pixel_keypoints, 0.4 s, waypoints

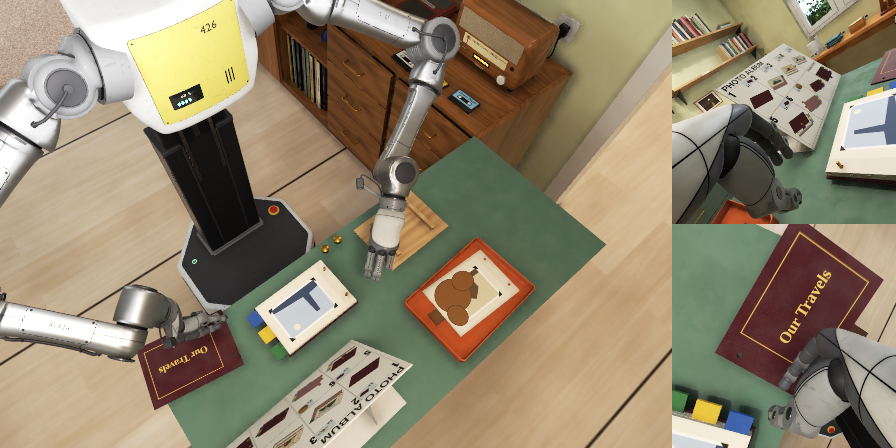R -283 239 1074, 77 -1 64, -51 59 62, 11, tips 15 31 134, 16 70 135, 7 47 80, -11 43 71. L 92 102 1080, -8 76 65, 18 -63 76, 36, tips 14 -24 134, 26 -76 135, 7 -77 135, -11 -44 71. Base. Camera 1108, 1 -49 -87

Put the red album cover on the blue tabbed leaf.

R283627541336639504334643504t500500501i500500500m500500500r500500500 L544506500538548502535575497t500500500i500500500m500500500r500500500 B500500500
